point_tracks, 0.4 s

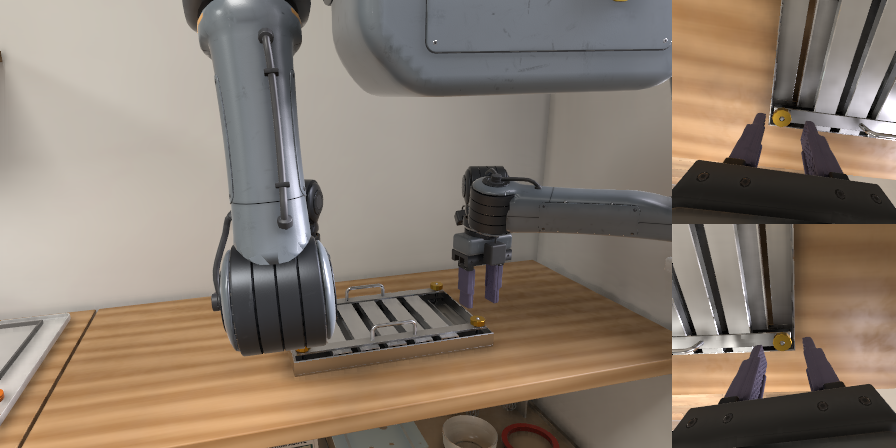R 265 135 902, 2 97 26, 93 -12 35, 46. L -56 164 830, 3 97 26, 98 -7 17, 46. Base. Camera 458, -3 -97 -26
0: (481.6, 233.8, 0.870)
1: (463.1, 299.2, 0.890)
2: (492.8, 293.1, 0.913)
10: (298.6, 252.7, 0.798)
11: (320.8, 317.6, 0.835)
12: (282.5, 321.7, 0.824)
base: (0.000, 0.000, 0.000)

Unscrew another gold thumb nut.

0: (480.9, 242.4, 0.871)
1: (462.5, 307.6, 0.891)
2: (492.2, 301.3, 0.914)
10: (298.7, 262.0, 0.799)
11: (320.9, 326.5, 0.836)
12: (282.7, 330.7, 0.825)
